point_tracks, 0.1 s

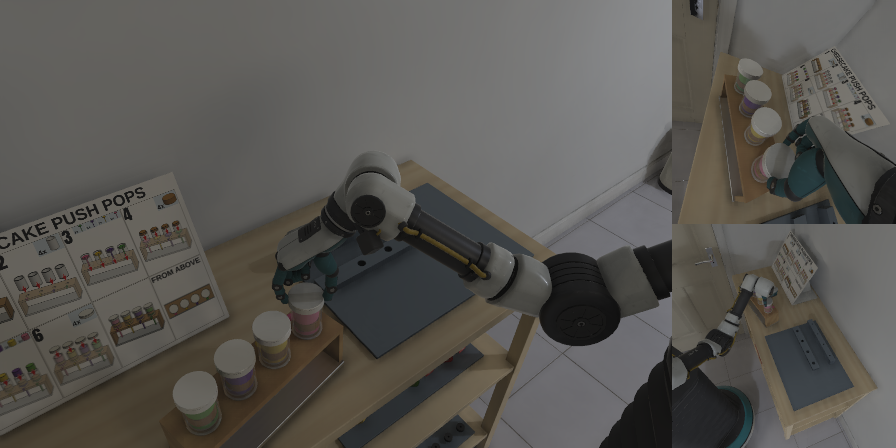R -48 113 815, 2 80 60, -99 7 -7, 33, tips 15 13 124, 15 79 125, 6 44 64, -10 43 57, -22 41 52. Base. Camera 803, 1 -76 -65
0: (300.1, 234.9, 0.742)
1: (321.2, 292.9, 0.817)
2: (287.6, 295.8, 0.813)
3: (0.015, 0.013, 0.124)
4: (0.015, 0.079, 0.125)
5: (0.006, 0.044, 0.064)
6: (-0.010, 0.043, 0.057)
7: (-0.022, 0.041, 0.052)
base: (0.000, 0.000, 0.000)

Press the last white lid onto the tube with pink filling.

0: (300.1, 236.9, 0.743)
1: (316.5, 294.7, 0.818)
2: (292.1, 296.8, 0.815)
3: (0.017, 0.044, 0.118)
4: (0.018, 0.049, 0.118)
5: (0.006, 0.045, 0.063)
6: (-0.011, 0.043, 0.056)
7: (-0.022, 0.042, 0.051)
